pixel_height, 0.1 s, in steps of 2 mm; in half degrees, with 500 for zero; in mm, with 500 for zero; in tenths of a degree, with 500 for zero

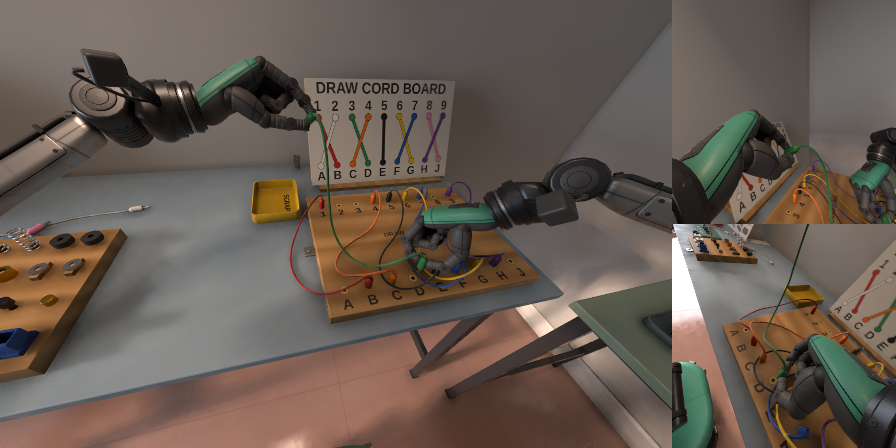R 165 311 237, -21 94 -27, -78 0 62, 2, tips 18 33 107, 18 56 110, 6 45 62, -10 43 56, -22 41 51. L -41 114 350, 88 46 6, -30 66 -68, 0, tips 15 -36 124, 16 -59 125, 6 -45 63, -10 -43 56, -22 -42 50. Base. Camera 1166, 4 68 73, 100 -6 0

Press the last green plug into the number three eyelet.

R419263427500500500498t500507496i502490494m500500500r500500500l501500500 L303116526500500500501t502490497i502511496m500500501r500500500l500500500 B500500500
